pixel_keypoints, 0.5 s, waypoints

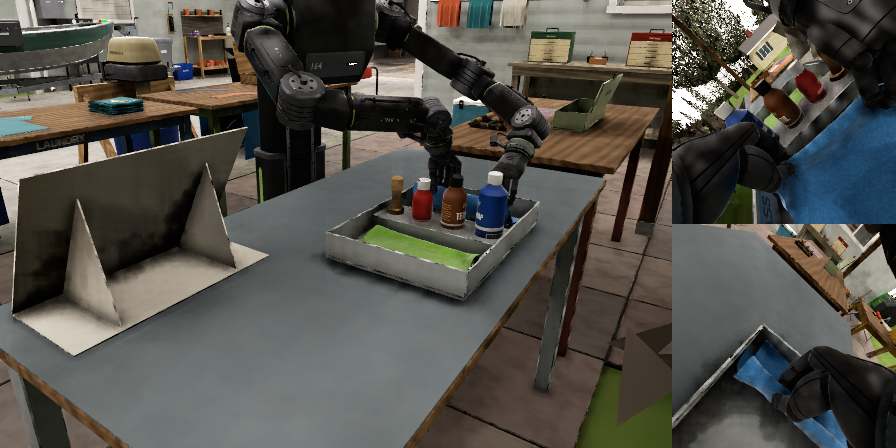R 246 -85 1245, -10 96 26, 63 -14 76, 2, tips 14 34 103, 18 49 105, 3 48 105, -11 45 103, -23 46 92. L 361 -48 1153, -10 96 26, 63 -14 76, 0, tips 16 -41 101, 18 -53 107, 3 -47 105, -11 -42 102, -23 -44 92. Base. Camera 1260, 0 -93 -37

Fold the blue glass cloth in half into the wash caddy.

R604382499595455498597455494t501512495i500491497m500496498r500499500l500500500 L665398499656476497652477496t503469478i497528487m501511494r500499499 B500500500
